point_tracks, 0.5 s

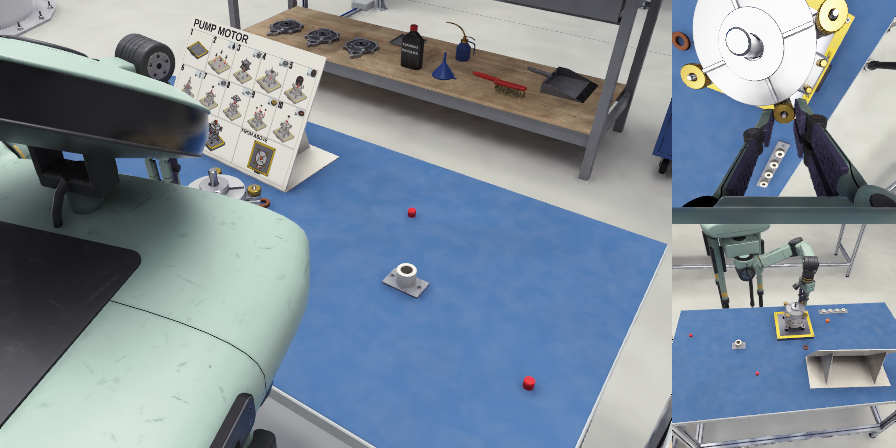R -293 -58 1130, 1 79 61, -21 60 -78, 24. Base. Camera 796, 0 -79 -61
0: (158.4, 130.7, 1.057)
1: (175.2, 183.5, 1.147)
2: (165.0, 197.2, 1.113)
base: (0.000, 0.000, 0.000)

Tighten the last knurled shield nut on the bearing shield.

0: (159.1, 130.5, 1.057)
1: (175.7, 185.0, 1.143)
2: (165.9, 194.8, 1.119)
